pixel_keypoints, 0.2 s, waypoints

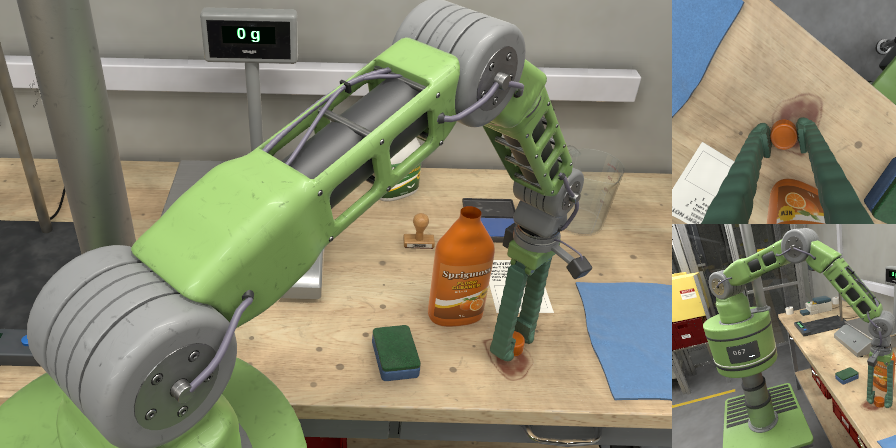R 304 196 1269, -1 79 61, -73 41 -55, 38. Camera 950, 1 -79 -61

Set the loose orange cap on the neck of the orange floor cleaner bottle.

R688581488685647488668669492
